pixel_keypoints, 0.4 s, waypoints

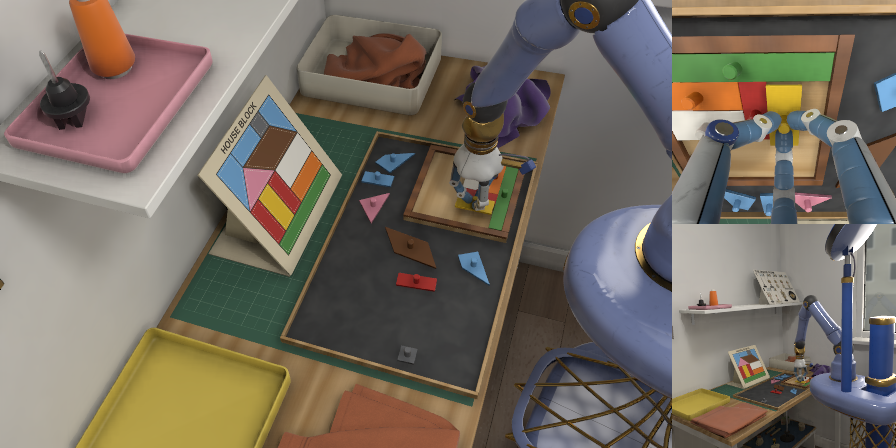R 276 -51 1367, 9 63 77, -77 53 -35, 7, tips 0 -12 146, 11 6 146, -9 5 147. Base. Camera 1092, -8 -63 -77

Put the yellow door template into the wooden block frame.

R641398501640457500633466502t500508496i489493494m511494494 B500500500
